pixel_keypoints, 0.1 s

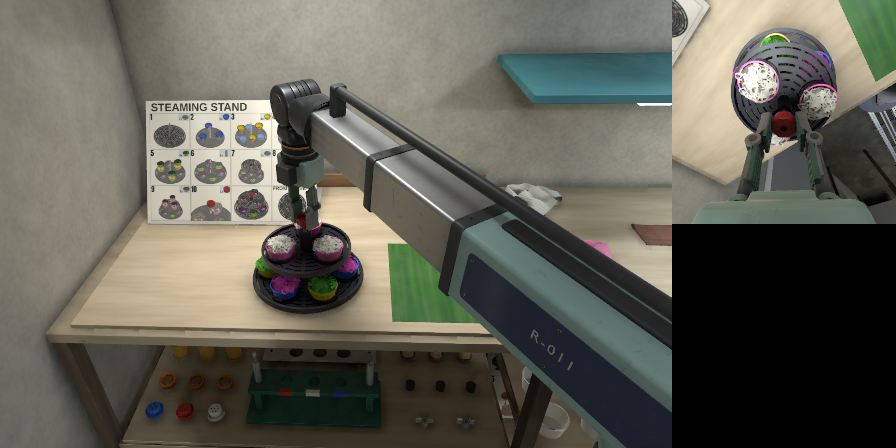R -61 -13 930, 2 84 55, 75 35 -56, 29. Base. Camera 1456, -3 -84 -55

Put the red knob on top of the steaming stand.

R464405502461484497474493506 B500500500
